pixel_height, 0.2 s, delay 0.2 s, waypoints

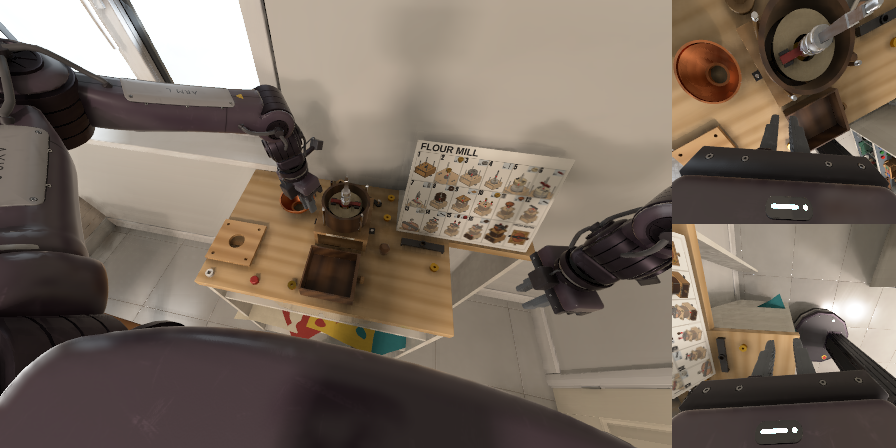R 398 506 157, 0 100 0, -5 0 -100, 26. L -74 530 415, 19 98 -4, 71 -16 -68, 14. Base. Head 12 56. Camera 718, 0 83 56, 100 0 0

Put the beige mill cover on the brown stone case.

R526295212 L292207172486452491552 B500500500 E498500
